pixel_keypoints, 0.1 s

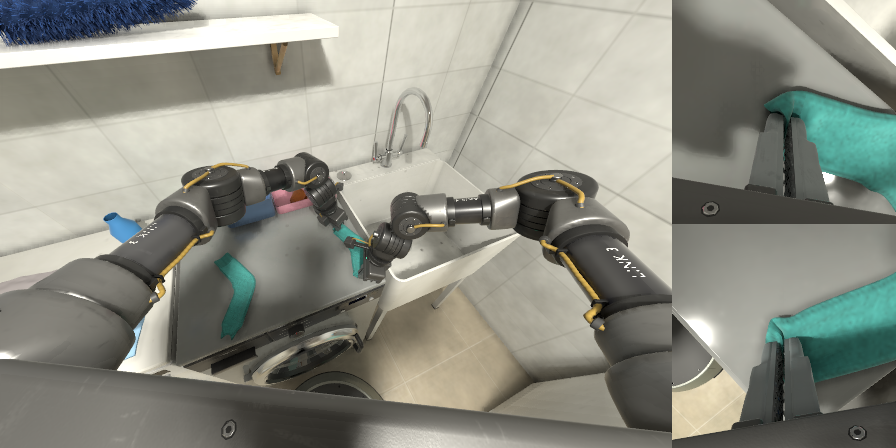R 81 154 696, -25 56 79, 8 -80 59, 4. L 2 10 817, 23 50 83, 73 48 -49, 4. Base. Head 5 50. Camera 948, 0 -64 -77

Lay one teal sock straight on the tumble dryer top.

R540544489525578486525563494 L491472491503504489496497495 B500500500
